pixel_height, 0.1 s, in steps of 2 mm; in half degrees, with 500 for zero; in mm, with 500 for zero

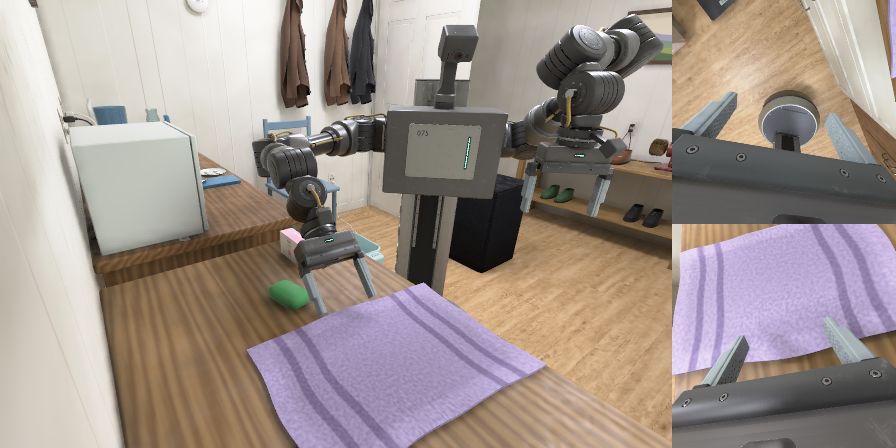R 22 373 528, 38 67 -64, -86 0 -51, 94. L 436 240 648, 0 100 0, -99 0 17, 110. Camera 1238, 0 40 92, 100 -1 0

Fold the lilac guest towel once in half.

R325290450500508500464 L558206499500500500500
